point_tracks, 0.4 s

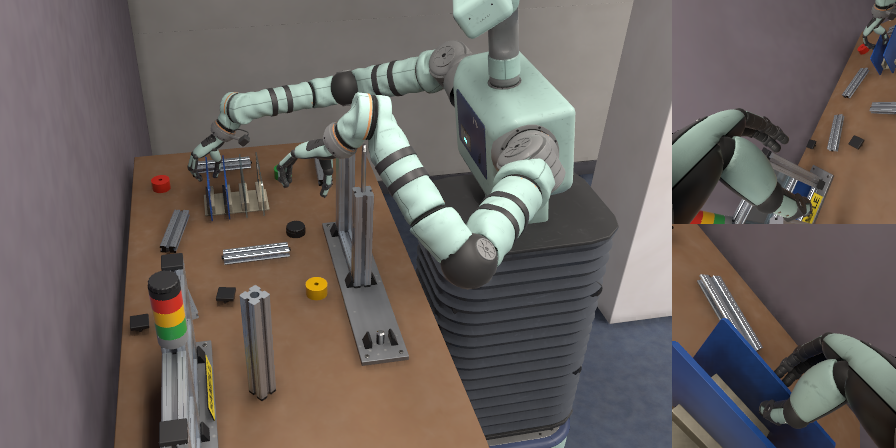R -337 -127 1987, 0 82 58, -96 16 -21, 27, tips 12 20 104, 18 58 105, 4 59 105. L -54 -72 1396, -13 79 60, 95 27 -16, 59, tips 6 -4 104, 18 -75 105, 3 -76 105. Base. Camera 1142, 0 -81 -58
0: (201.5, 134.0, 1.918)
1: (215.2, 173.3, 1.992)
2: (197.4, 175.8, 1.982)
3: (0.012, 0.020, 0.104)
4: (0.018, 0.058, 0.105)
5: (0.004, 0.059, 0.105)
10: (312.8, 127.3, 1.324)
11: (325.8, 189.5, 1.390)
12: (285.5, 178.1, 1.403)
13: (0.006, -0.004, 0.104)
14: (0.018, -0.075, 0.105)
15: (0.003, -0.076, 0.105)
base: (0.000, 0.000, 0.000)

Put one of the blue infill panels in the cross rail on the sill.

0: (201.7, 135.0, 1.919)
1: (213.7, 174.5, 1.993)
2: (199.1, 176.5, 1.985)
3: (0.012, 0.026, 0.105)
4: (0.019, 0.054, 0.106)
5: (0.004, 0.055, 0.106)
10: (312.9, 127.2, 1.324)
11: (325.9, 189.6, 1.390)
12: (285.3, 178.0, 1.402)
14: (0.018, -0.076, 0.105)
